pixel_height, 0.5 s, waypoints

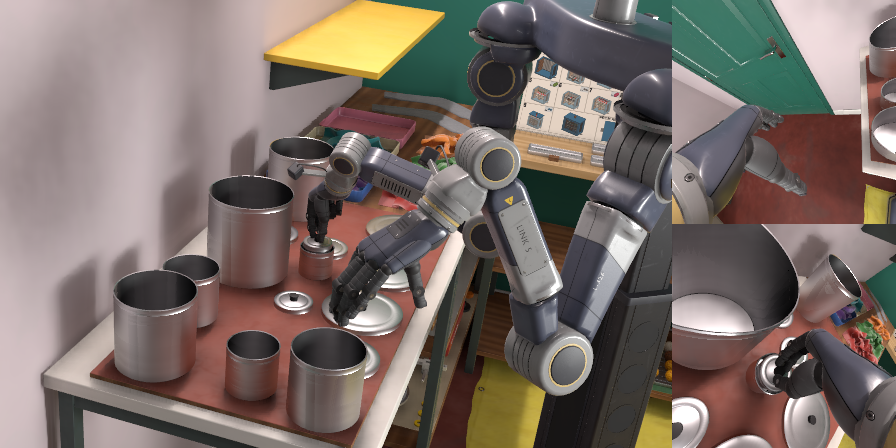R 39 806 1681, 2 100 -8, -31 9 95, 10, tips 15 34 124, 24 60 125, 6 58 125, -10 43 56, -22 41 51. L 111 573 998, 0 100 0, 94 0 33, 96, tips 15 12 123, 21 -106 124, 4 -106 125, -13 -107 122, -28 -104 102. Base. Camera 910, 4 42 91, 100 -9 0

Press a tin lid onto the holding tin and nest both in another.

R317242083500500500490t501513496i498493498m501495498r500500500l500500500 L378303338500500500500 B500500500
